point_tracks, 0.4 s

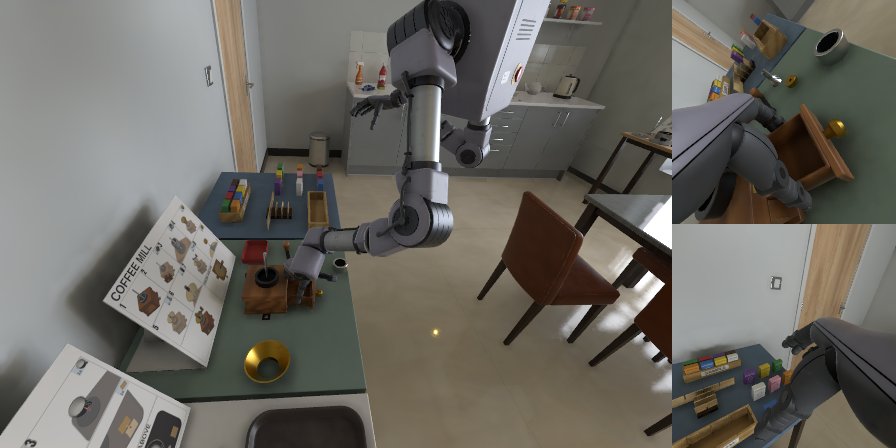R 109 -427 1228, -59 75 30, -63 -66 41, 96, tips 15 -12 123, 26 105 124, 5 106 125, -16 106 122, -40 102 103. L -119 200 946, -26 80 53, 10 57 -81, 91, tips 15 7 124, 25 -99 126, 5 -101 125, -11 -41 65, -27 -38 59. Base. Camera 759, 6 -82 -57
0: (380.4, 93.0, 1.192)
1: (371.3, 126.3, 1.204)
2: (352.5, 111.5, 1.251)
3: (0.015, -0.012, 0.123)
4: (0.026, 0.105, 0.124)
5: (0.005, 0.106, 0.125)
6: (-0.016, 0.106, 0.122)
7: (-0.040, 0.102, 0.103)
10: (305.1, 258.3, 0.882)
11: (297.1, 300.3, 0.900)
12: (297.2, 273.9, 0.991)
13: (0.015, 0.007, 0.124)
14: (0.025, -0.099, 0.126)
15: (0.005, -0.101, 0.125)
16: (-0.011, -0.041, 0.065)
17: (-0.027, -0.038, 0.059)
base: (0.000, 0.000, 0.000)

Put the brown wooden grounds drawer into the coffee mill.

0: (380.4, 93.0, 1.192)
1: (371.3, 126.2, 1.204)
2: (352.4, 111.5, 1.251)
10: (321.1, 253.0, 0.871)
11: (309.0, 294.8, 0.890)
12: (310.1, 268.3, 0.981)
14: (0.025, -0.100, 0.125)
16: (-0.011, -0.040, 0.066)
